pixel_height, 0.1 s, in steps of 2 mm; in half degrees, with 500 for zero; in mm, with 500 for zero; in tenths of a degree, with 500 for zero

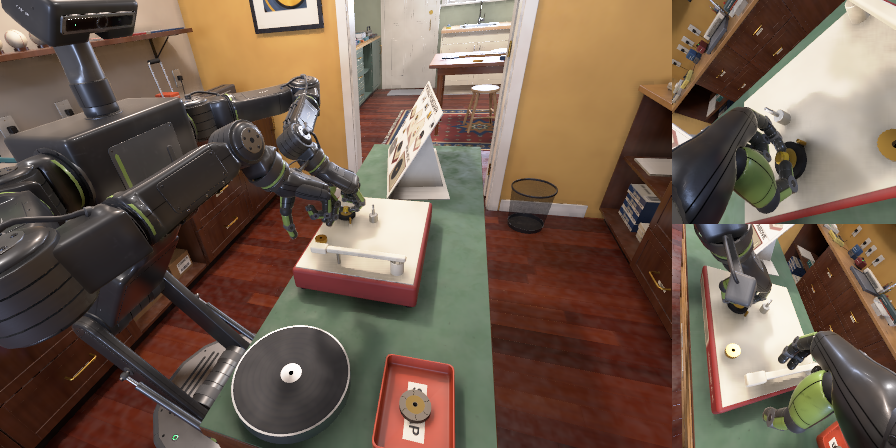R -84 361 555, 0 100 0, 85 0 52, 60, tips 14 10 124, 24 84 125, 6 84 125, -10 40 66, -21 39 60. L -15 452 745, 2 99 12, -99 0 16, 4, tips 18 -33 106, 19 -60 108, 6 -44 65, -10 -42 58, -22 -41 52. Base. Camera 1377, -5 55 84, 100 9 0

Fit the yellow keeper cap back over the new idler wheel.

R310224508t500500500m500500500l500500500 L346212460500500500497t500497498i500505498m500500501r500500500l500500500 B500500500
